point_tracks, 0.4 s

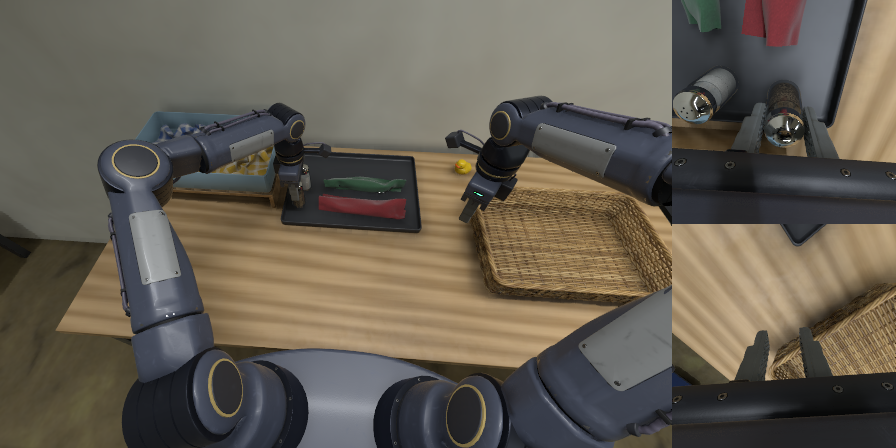R 286 -29 642, 0 58 82, 59 -66 46, 30. L -112 -95 843, 0 58 82, -8 81 -58, 37. Base. Head 5 55. Camera 713, 0 -57 -82
0: (492.0, 169.3, 0.544)
1: (463.5, 217.3, 0.631)
2: (472.6, 202.3, 0.654)
10: (290.1, 157.1, 0.745)
11: (293.8, 197.1, 0.827)
12: (296.9, 182.0, 0.859)
base: (0.000, 0.000, 0.000)
head: (0.086, 0.960)

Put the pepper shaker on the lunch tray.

0: (492.1, 169.3, 0.544)
1: (463.5, 217.3, 0.631)
2: (472.6, 202.3, 0.654)
10: (290.9, 162.0, 0.759)
11: (294.7, 200.2, 0.842)
12: (297.5, 186.2, 0.872)
head: (0.087, 0.960)
